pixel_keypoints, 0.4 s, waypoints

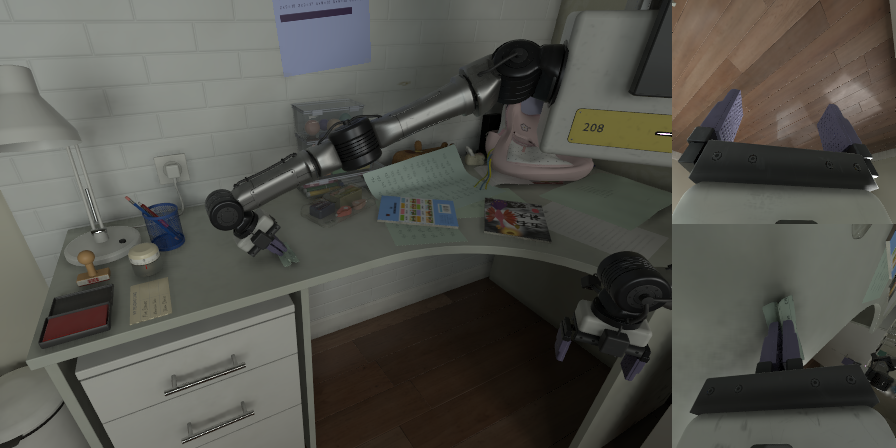R -141 58 902, 59 52 62, 67 -74 -3, 3. L 462 240 655, 0 87 49, 92 20 -35, 94. Camera 1263, 0 -87 -49

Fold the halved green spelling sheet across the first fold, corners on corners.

R414481498439535496443529499 L781622500793714500720683500
